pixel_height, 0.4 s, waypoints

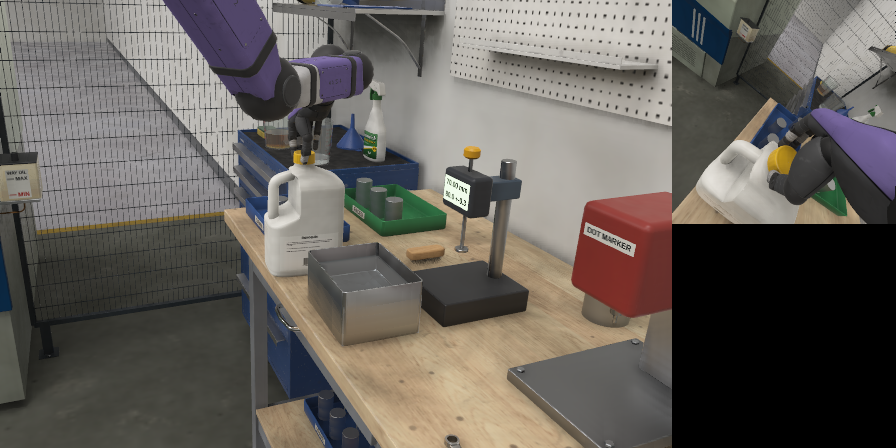R -67 326 1298, -1 100 0, -38 -1 93, 36, tips 15 22 121, 21 71 123, 4 76 123, -13 70 119, -28 71 108. Base. Camera 593, 1 35 94, 100 -3 0

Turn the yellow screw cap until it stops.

R297160254498515501485t504541482i499479495m501486496r501495499l500500500 B500500500
